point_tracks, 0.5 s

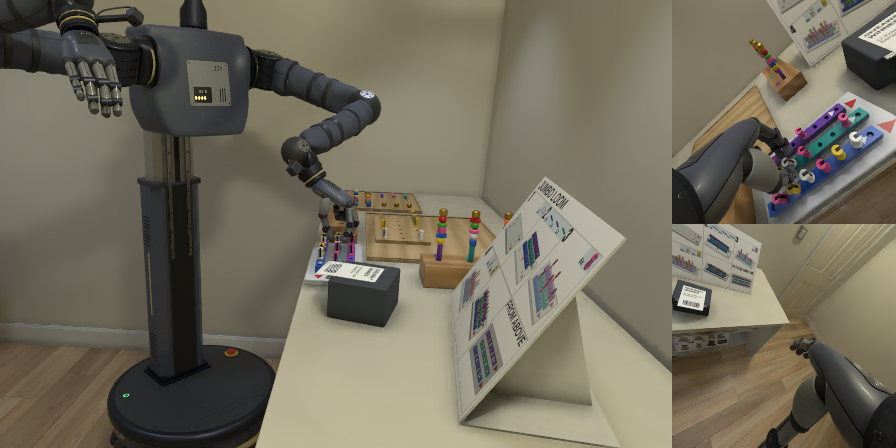R -398 -189 861, -4 96 26, 59 23 -78, 96, tips 15 -30 113, 21 123 113, 4 124 114, -13 124 110, -29 118 91. L 2 26 1222, -2 97 25, -99 -6 14, 19, tips 15 -30 125, 23 -63 126, 6 -64 125, -10 -41 64, -22 -39 58. Base. Camera 410, 4 -96 -26
0: (96.1, 37.3, 0.830)
1: (94.3, 109.8, 0.906)
2: (109.8, 114.2, 0.816)
3: (0.015, -0.030, 0.113)
4: (0.021, 0.123, 0.113)
5: (0.004, 0.124, 0.114)
6: (-0.013, 0.124, 0.110)
7: (-0.029, 0.118, 0.091)
10: (337.0, 184.9, 1.192)
11: (328.1, 233.4, 1.225)
12: (343.9, 234.4, 1.219)
13: (0.015, -0.030, 0.125)
14: (0.023, -0.063, 0.126)
15: (0.006, -0.064, 0.125)
16: (-0.010, -0.041, 0.064)
17: (-0.022, -0.039, 0.058)
base: (0.000, 0.000, 0.000)

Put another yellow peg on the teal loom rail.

0: (96.0, 37.3, 0.830)
1: (94.2, 109.9, 0.906)
2: (109.7, 114.2, 0.816)
3: (0.015, -0.030, 0.112)
5: (0.004, 0.123, 0.114)
6: (-0.013, 0.124, 0.111)
7: (-0.029, 0.120, 0.090)
10: (349.0, 173.2, 1.232)
11: (339.3, 220.8, 1.261)
12: (356.2, 220.9, 1.264)
13: (0.015, -0.028, 0.125)
14: (0.023, -0.066, 0.126)
15: (0.006, -0.066, 0.125)
16: (-0.010, -0.040, 0.066)
17: (-0.021, -0.039, 0.059)
